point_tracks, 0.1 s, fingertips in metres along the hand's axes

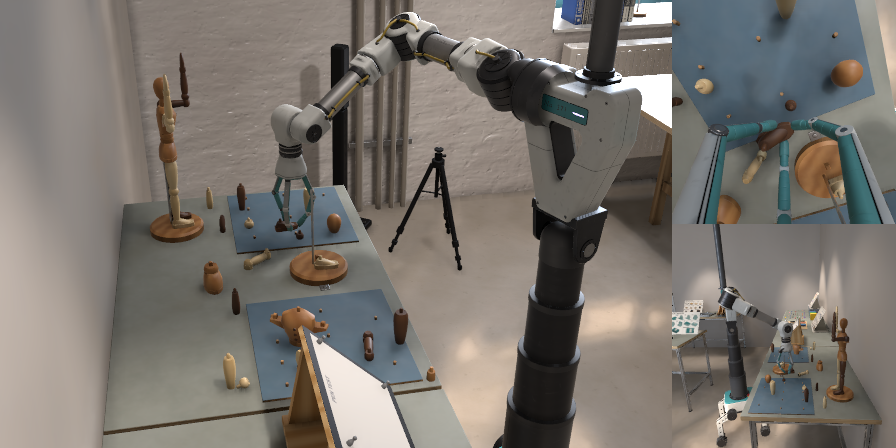R -118 -1 2114, -1 88 47, 75 32 -58, 26, tips 0 -19 199, 15 9 199, -18 11 199. Base. Camera 1050, 0 -88 -47
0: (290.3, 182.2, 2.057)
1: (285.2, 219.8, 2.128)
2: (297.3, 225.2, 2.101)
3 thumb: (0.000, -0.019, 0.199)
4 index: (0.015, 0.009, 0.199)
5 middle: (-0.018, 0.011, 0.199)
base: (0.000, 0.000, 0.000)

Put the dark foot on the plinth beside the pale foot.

0: (313.2, 184.5, 2.038)
1: (309.6, 223.4, 2.103)
2: (317.5, 227.2, 2.085)
3 thumb: (0.000, -0.011, 0.197)
4 index: (0.007, 0.005, 0.196)
5 middle: (-0.007, 0.002, 0.195)
